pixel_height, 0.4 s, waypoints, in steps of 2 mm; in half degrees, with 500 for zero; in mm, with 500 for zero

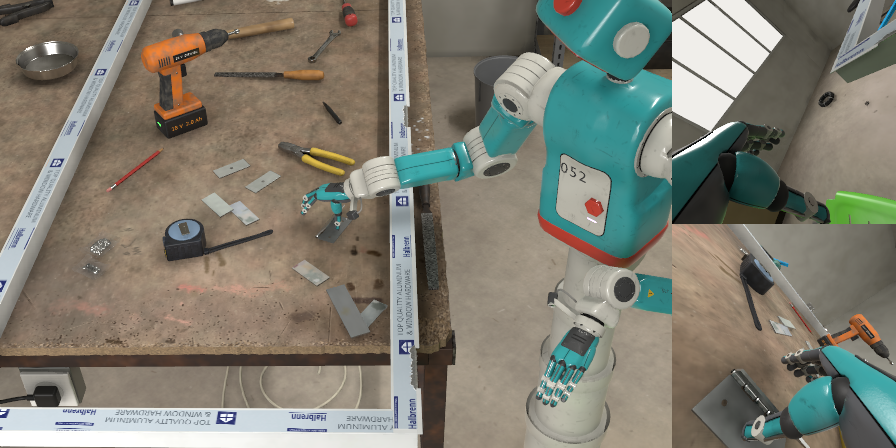R -75 1070 1344, -29 96 5, -87 -28 40, 59, tips 9 -3 82, 13 66 83, 2 66 83, -8 66 80, -18 64 70. L 265 1008 866, -25 94 -24, 56 34 76, 63, tips 10 8 81, 14 -69 82, 3 -70 83, -8 -70 80, -19 -69 68. Camera 1970, -3 63 78, 100 4 0

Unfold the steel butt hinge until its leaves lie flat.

R318222444488499471501t501499500i500500500m500500500r500501499l500502499 L551385481500500500500
